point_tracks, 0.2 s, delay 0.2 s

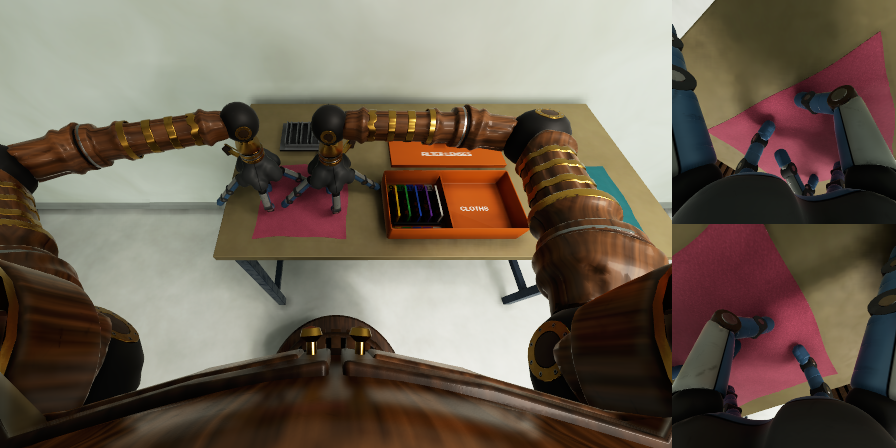R -13 -82 800, 0 48 88, 23 85 -47, 46, tips 0 -33 178, 145 0 158, 0 33 178, -146 0 157. L -212 -88 802, 0 48 88, -22 -85 47, 48, tips 0 34 179, 146 0 157, 0 -33 179, -146 0 157. Base. Head 0 61. Camera 1530, 0 -48 -88
0: (330.1, 172.5, 0.694)
1: (328.5, 189.0, 0.815)
2: (333.1, 205.8, 0.784)
3: (0.000, -0.033, 0.178)
4: (0.145, 0.000, 0.158)
5: (0.000, 0.033, 0.178)
6: (-0.146, 0.000, 0.157)
10: (258.5, 170.4, 0.697)
11: (267.5, 187.1, 0.818)
12: (269.6, 204.1, 0.787)
13: (0.000, 0.034, 0.179)
14: (0.146, 0.000, 0.157)
15: (0.000, -0.033, 0.179)
16: (-0.146, 0.000, 0.157)
base: (0.000, 0.000, 0.000)
head: (-0.001, 1.066)

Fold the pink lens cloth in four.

0: (330.2, 174.0, 0.700)
1: (328.6, 189.8, 0.821)
2: (333.3, 207.3, 0.789)
3: (0.000, -0.035, 0.179)
4: (0.146, 0.000, 0.158)
5: (0.000, 0.034, 0.179)
6: (-0.146, 0.000, 0.158)
10: (259.1, 171.7, 0.702)
11: (267.9, 187.9, 0.823)
12: (270.1, 205.2, 0.791)
14: (0.147, 0.000, 0.158)
15: (0.000, -0.034, 0.180)
